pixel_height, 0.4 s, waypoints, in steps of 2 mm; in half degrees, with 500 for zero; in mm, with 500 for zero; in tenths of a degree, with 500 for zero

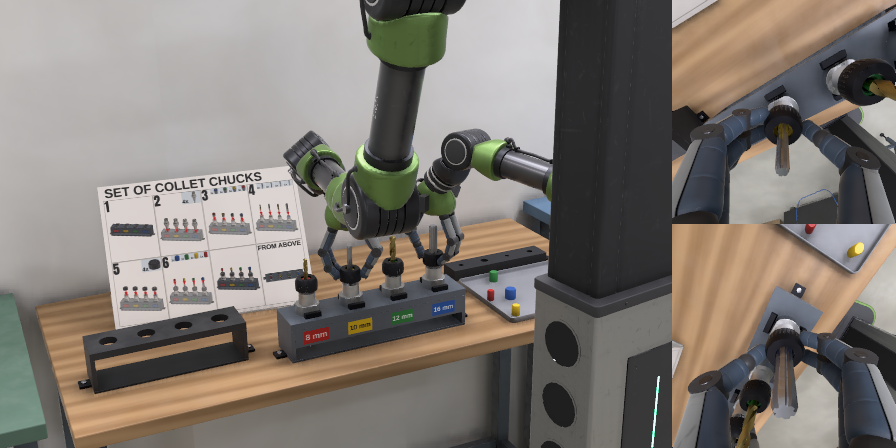R 168 721 1765, 0 100 0, 82 0 -57, 33, tips 0 -26 145, 12 24 146, -12 25 146. L 4 721 1696, 0 100 0, 98 0 -22, 34, tips 0 26 145, 12 -24 146, -12 -25 147. Base. Camera 1690, -1 35 94, 100 3 0

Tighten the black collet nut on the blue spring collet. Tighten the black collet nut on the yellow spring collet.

R432253485500487500503t500498500i500501500m500501500 L349269484500487500503t500502500i500499500m500498500 B500500500
